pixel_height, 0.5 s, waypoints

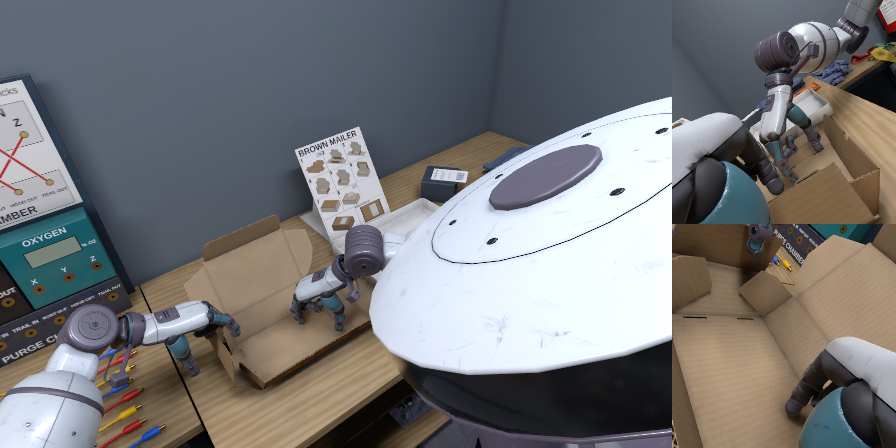R -109 786 714, 0 100 1, -96 -1 27, 48, tips 21 11 154, 21 105 155, 9 54 93. L -308 701 589, 29 93 23, -75 37 -55, 67, tips 21 10 153, 21 -100 155, 9 -54 93. Base. Camera 808, -5 57 82, 100 9 0

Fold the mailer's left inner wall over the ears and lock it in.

R320327000499499499502t502499500i501505500m500500500 L189341154489500514489t500491500i500506500
